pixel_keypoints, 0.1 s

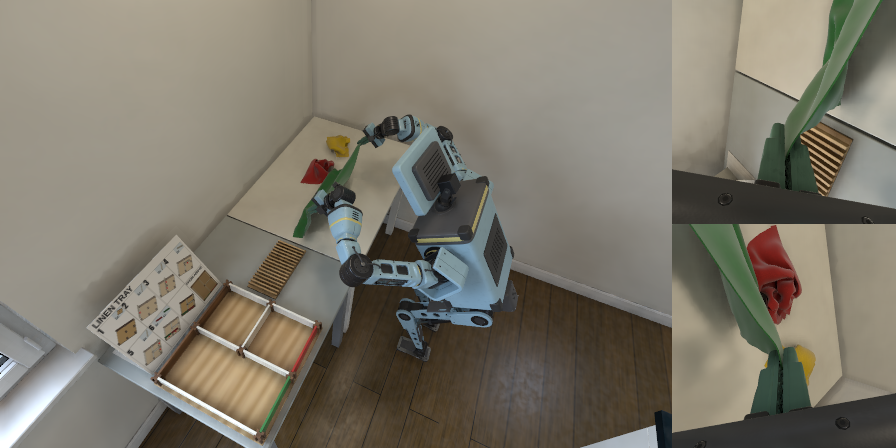R 124 -414 1855, -66 22 72, -63 -69 -36, 2. L -106 -60 1561, -66 23 72, 63 69 36, 2. Base. Camera 2191, 4 -64 -77

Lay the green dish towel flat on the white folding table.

R544372508528388508528386510 L498476508482489507480487510 B500500500
